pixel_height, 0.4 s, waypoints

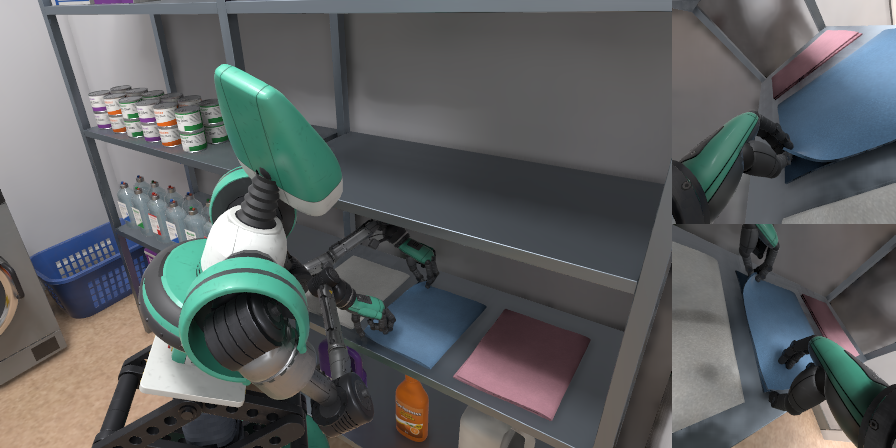R 40 853 997, 8 100 1, 99 -8 15, 45, tips 15 17 125, 24 77 125, 6 77 125, -10 40 66, -22 39 60. L 208 846 1189, 18 98 -11, -81 21 55, 0, tips 15 -44 122, 24 -58 125, 5 -50 122, -10 -42 56, -22 -42 51. Camera 872, -3 47 88, 100 7 0

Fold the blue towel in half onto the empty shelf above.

R374330016500500498474t501519496i499490499m500490497r500499497l501500497 L424282027t501490496i498507497m500501500r500499500l501501501
